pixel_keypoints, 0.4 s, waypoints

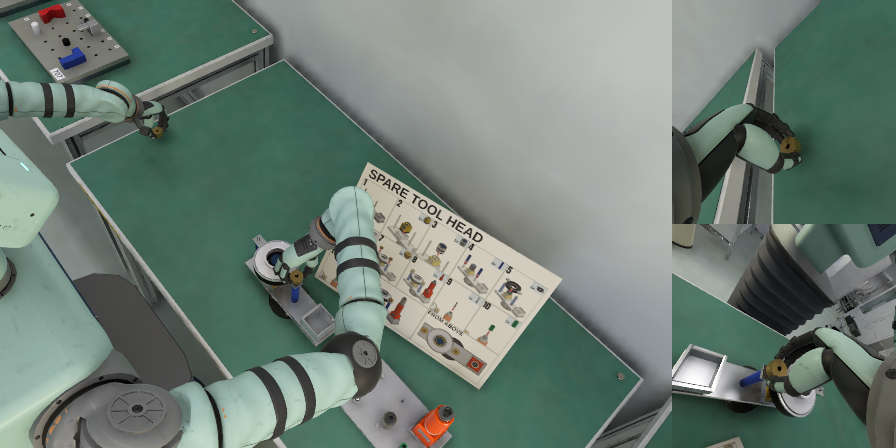R -77 101 1059, -10 55 83, -95 19 -24, 19, tips 13 23 105, 20 56 105, 6 55 105. L -451 -235 1362, -10 55 83, -42 74 -53, 20, tips 13 -23 104, 21 -55 105, 5 -56 105. Base. Camera 1080, 10 -55 -83

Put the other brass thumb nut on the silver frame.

R463529501466574499454578503t502511497i499495499m500495498 L323315458328374464334364458t501489497i499506498m500505498 B500500500
